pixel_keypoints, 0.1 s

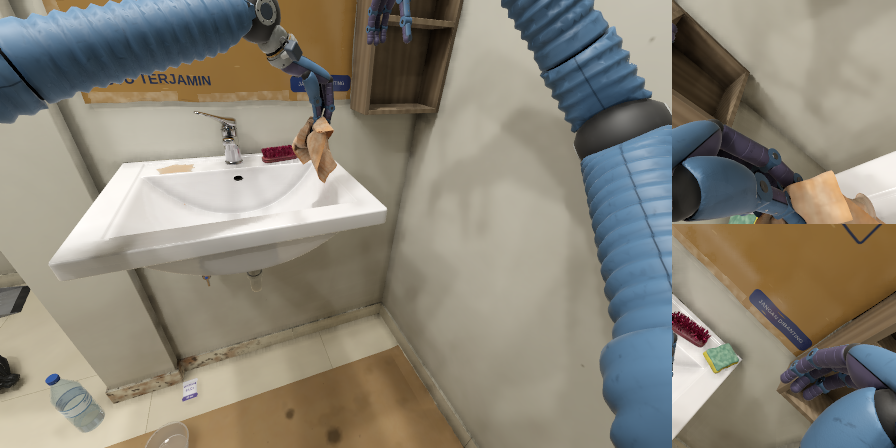R 111 -390 566, -4 84 54, -36 -51 78, 116, tips 15 -27 139, 23 111 142, 6 111 142, -11 112 137. L -40 -223 624, 7 81 58, -74 43 -52, 0, tips 10 -34 143, 24 -43 143, 5 -48 144, -10 -42 138. Camera 1321, 4 -84 -53

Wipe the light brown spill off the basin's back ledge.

R561122500570220500536223500 L465261482471352485478349486t508458491i492522487m500518491r500499500
